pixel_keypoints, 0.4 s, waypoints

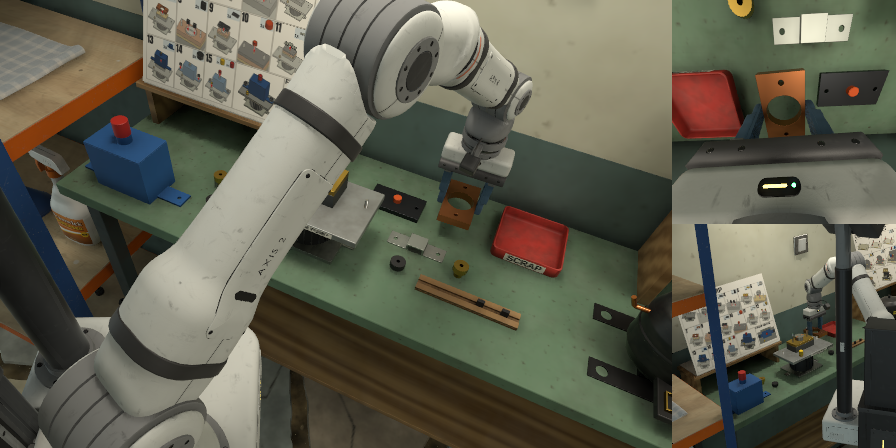R 226 -42 881, -8 69 72, -92 -33 21, 58. Base. Camera 648, 8 -68 -72

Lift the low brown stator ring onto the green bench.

R638413536638496534602477533 B500500500
